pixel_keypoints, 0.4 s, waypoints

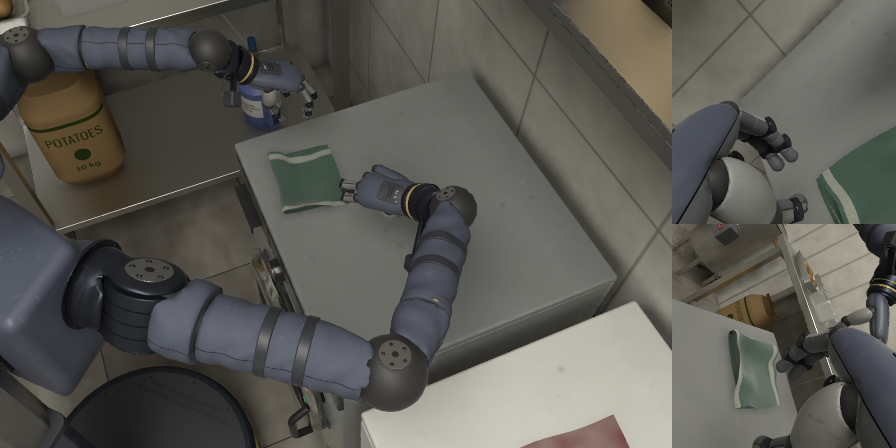R 58 -37 1240, -11 7 99, -91 -40 -7, 60, tips 15 9 124, 24 84 125, 7 84 125, -10 40 66, -21 39 60. L -83 -214 1323, 16 51 84, -96 27 2, 28, tips 15 -25 124, 24 -68 126, 6 -68 125, -10 -40 66, -21 -39 60. Camera 1136, -2 -55 -84

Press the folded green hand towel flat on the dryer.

done
